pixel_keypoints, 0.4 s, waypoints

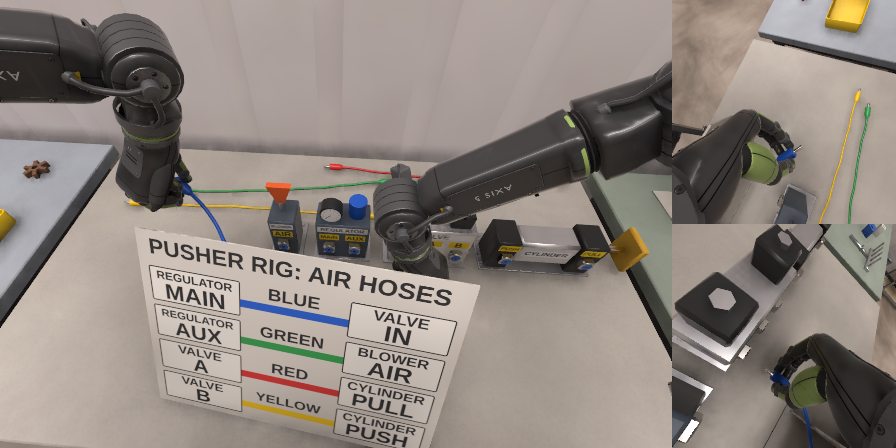R 122 106 601, -30 56 77, 95 25 19, 10, tips 16 35 124, 24 60 126, 6 59 125, -10 43 56, -22 42 51. L -244 -63 514, 13 12 98, 66 -75 1, 10, tips 15 -35 124, 24 -60 125, 5 -60 124, -10 -43 56, -22 -42 51. Base. Camera 599, 0 -61 -79

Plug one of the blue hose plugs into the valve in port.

R603535501562583502571586499t500528488i498486495m499488494r500500500l500500500 L284401500347430500339445500t503473488i499512496m500514492r500500500l500500500 B500499500
